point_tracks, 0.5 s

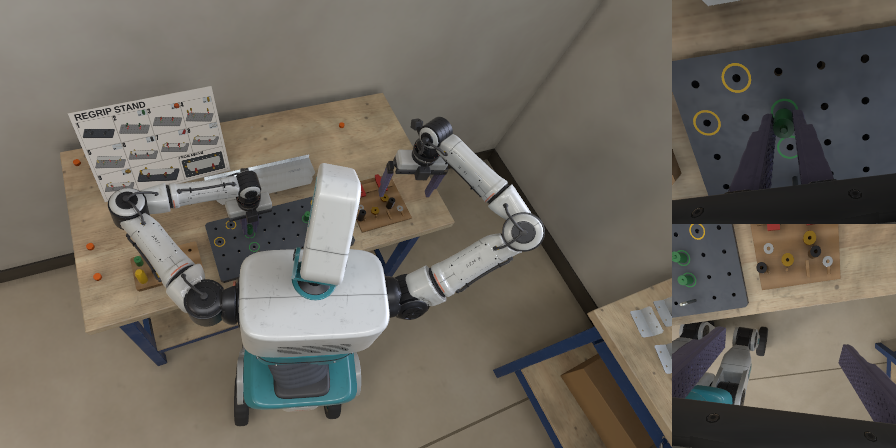R 199 -93 1280, -15 48 87, 99 0 17, 128. L -278 16 1432, -15 48 87, 92 -25 30, 20. Base. Camera 1328, 15 -48 -87
0: (416.9, 166.2, 1.176)
1: (379.2, 190.4, 1.267)
2: (428.5, 190.9, 1.293)
10: (247.9, 209.2, 1.328)
11: (254.7, 226.3, 1.438)
12: (242.4, 229.5, 1.426)
base: (0.000, 0.000, 0.000)

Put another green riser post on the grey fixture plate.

0: (416.9, 166.1, 1.176)
1: (379.2, 190.3, 1.267)
2: (428.5, 190.8, 1.293)
10: (247.8, 209.8, 1.330)
11: (251.6, 227.6, 1.437)
12: (245.4, 229.2, 1.431)
